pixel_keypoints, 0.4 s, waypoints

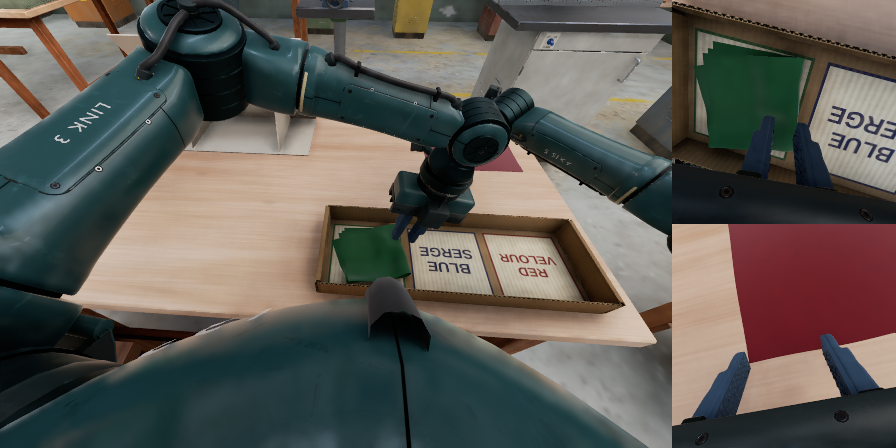R 294 -173 633, 5 5 100, 100 7 -5, 70. L 125 17 461, -17 60 78, 98 17 9, 20. Base. Head 10 52. Camera 444, 0 -62 -79

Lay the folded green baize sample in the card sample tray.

R640366500 L576407424571492435548490446 B500500500 E499500
